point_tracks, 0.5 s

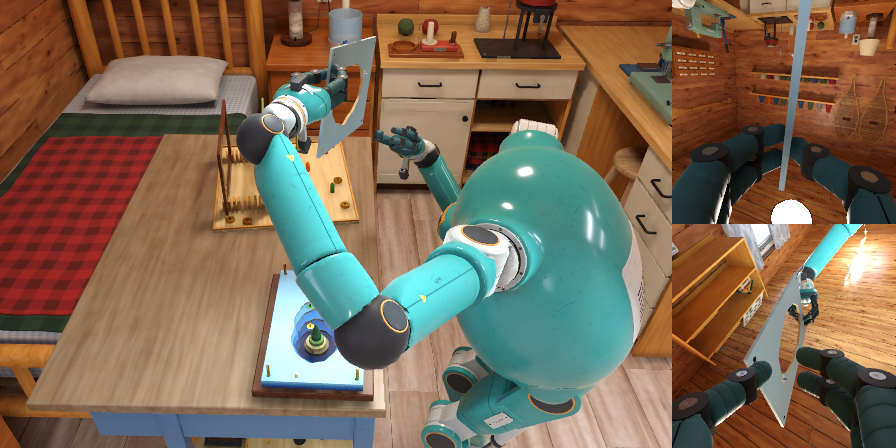R 118 -203 1290, -51 -9 -86, 84 17 -52, 20, tips 0 -19 145, 12 18 146, -12 18 147. L -10 -249 949, 39 -57 73, -92 -24 30, 0, tips 0 10 144, 12 -5 145, -12 -6 146. Base. Camera 1765, 0 -78 -62
0: (407.7, 145.0, 1.393)
1: (379.1, 133.5, 1.300)
2: (394.5, 135.1, 1.280)
3: (0.000, -0.019, 0.145)
4: (0.012, 0.018, 0.146)
5: (-0.012, 0.018, 0.147)
10: (297.9, 104.4, 0.861)
11: (323.7, 73.9, 0.952)
12: (334.7, 75.9, 0.946)
13: (0.000, 0.010, 0.144)
14: (0.012, -0.005, 0.145)
15: (-0.012, -0.006, 0.146)
base: (0.000, 0.000, 0.000)

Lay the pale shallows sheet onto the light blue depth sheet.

0: (392.6, 119.2, 1.366)
1: (362.0, 106.8, 1.274)
2: (377.2, 109.3, 1.254)
3: (0.000, -0.019, 0.146)
5: (-0.012, 0.019, 0.147)
10: (297.8, 104.5, 0.862)
11: (323.6, 73.7, 0.952)
12: (334.5, 75.7, 0.946)
13: (0.000, -0.011, 0.132)
14: (0.012, 0.011, 0.137)
15: (-0.012, 0.011, 0.136)
